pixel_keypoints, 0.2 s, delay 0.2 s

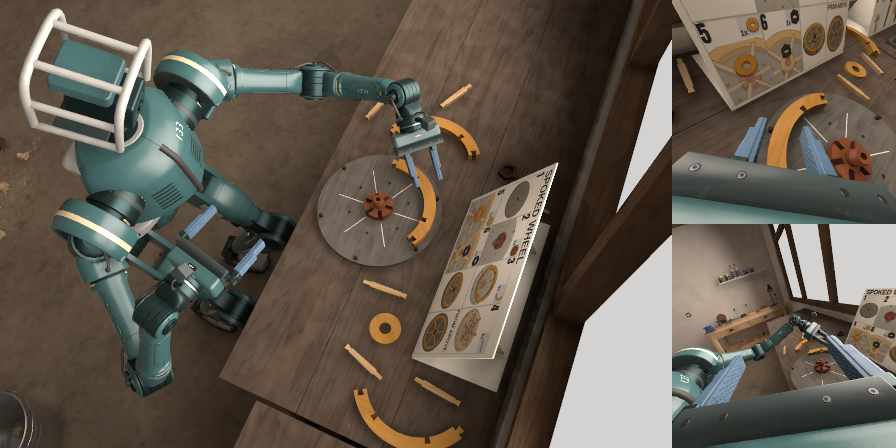R -191 10 1067, 60 -72 34, 80 54 -27, 110. L 218 -109 1358, 30 93 21, -95 31 -2, 46. Base. Camera 2081, -12 -43 -90

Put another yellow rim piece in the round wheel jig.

L576359499577437499603424499
